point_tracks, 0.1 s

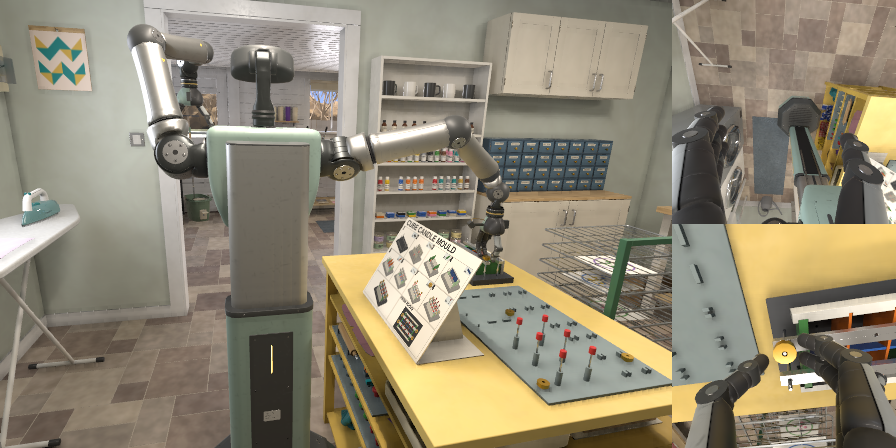R 563 114 1470, -2 96 27, -16 -27 95, 34, tips 0 -27 145, 23 24 147, 0 25 147, -23 99 132. L -541 -357 1508, -3 96 26, 97 -3 23, 126, tips 0 76 145, 23 -74 147, 0 -74 147, -23 -74 147. Base. Camera 1432, 3 -96 -26
0: (492.6, 222.4, 1.438)
1: (492.3, 256.5, 1.444)
2: (484.6, 251.5, 1.495)
3: (0.000, -0.027, 0.145)
4: (0.023, 0.024, 0.147)
5: (0.000, 0.025, 0.147)
6: (-0.023, 0.099, 0.132)
10: (189.0, 94.8, 1.476)
11: (211.4, 128.6, 1.525)
12: (170.4, 127.8, 1.491)
13: (0.000, 0.076, 0.145)
14: (0.023, -0.074, 0.147)
15: (0.000, -0.074, 0.147)
16: (-0.023, -0.074, 0.147)
base: (0.000, 0.000, 0.000)

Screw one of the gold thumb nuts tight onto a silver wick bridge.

0: (491.7, 222.1, 1.442)
1: (494.1, 255.7, 1.453)
2: (480.9, 251.5, 1.494)
4: (0.023, 0.025, 0.147)
6: (-0.023, 0.102, 0.130)
10: (189.1, 94.7, 1.476)
11: (211.5, 128.6, 1.524)
12: (170.5, 127.7, 1.491)
